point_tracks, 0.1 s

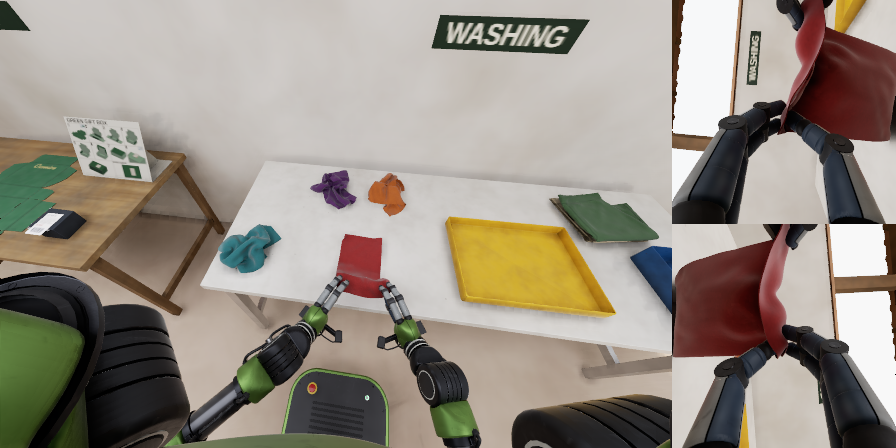R 140 185 645, -35 -79 50, -2 -53 -85, 0, tips 0 -8 146, 12 4 147, -12 7 148. L 15 167 644, 59 -69 43, 1 53 85, 0, tips 0 9 146, 12 -6 148, -12 -7 148. Base. Head 8 52. Camera 861, 0 -62 -79
0: (406.8, 333.7, 0.585)
1: (384.6, 290.2, 0.653)
2: (385.8, 288.2, 0.636)
3: (0.000, -0.008, 0.146)
4: (0.012, 0.004, 0.147)
5: (-0.012, 0.007, 0.148)
10: (313.3, 320.3, 0.593)
11: (340.2, 284.0, 0.652)
12: (340.2, 281.8, 0.635)
13: (0.000, 0.009, 0.146)
14: (0.012, -0.006, 0.148)
15: (-0.012, -0.007, 0.148)
base: (0.000, 0.000, 0.000)
head: (0.140, 0.907)

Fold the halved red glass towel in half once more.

0: (407.4, 331.2, 0.584)
1: (384.8, 288.9, 0.657)
2: (386.0, 286.4, 0.641)
3: (0.000, 0.008, 0.139)
4: (0.012, -0.007, 0.142)
5: (-0.012, -0.006, 0.142)
10: (313.6, 317.5, 0.593)
11: (340.5, 282.4, 0.657)
12: (340.6, 279.7, 0.641)
13: (0.000, -0.008, 0.138)
14: (0.012, 0.008, 0.141)
15: (-0.012, 0.006, 0.142)
